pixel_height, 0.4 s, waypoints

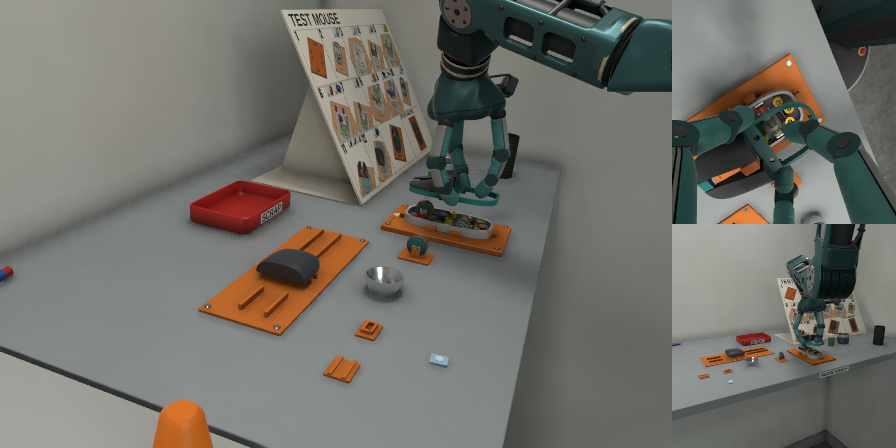R 204 237 752, 23 96 -12, 12 -15 -98, 43, tips 0 -38 153, 8 4 153, -36 21 152. Base. Camera 307, 3 38 93, 100 -8 0

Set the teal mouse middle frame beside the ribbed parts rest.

R385204062500496502486t500509498i500500500m509494498
